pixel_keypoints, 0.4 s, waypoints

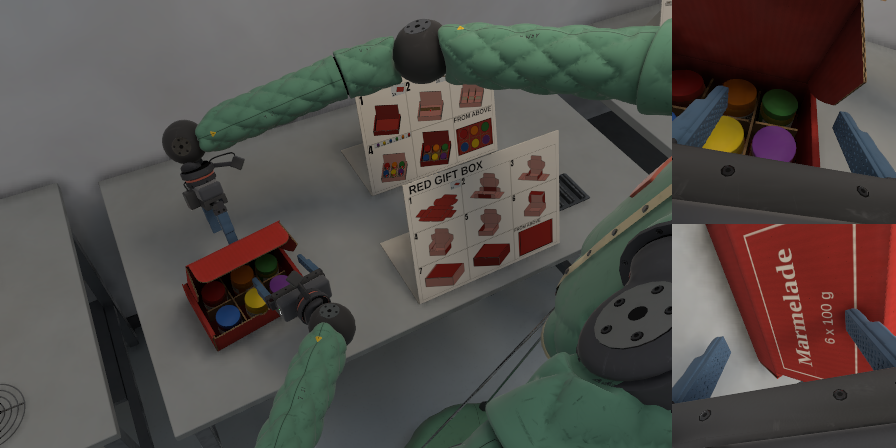R -243 18 1127, 29 88 37, 48 20 -85, 110. L -120 103 1118, -54 -42 73, 83 -43 37, 100. Base. Camera 1076, 4 -61 -80

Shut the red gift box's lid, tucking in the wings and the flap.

R366436500379502502398522498 L472594508468533507420571507 B500500500
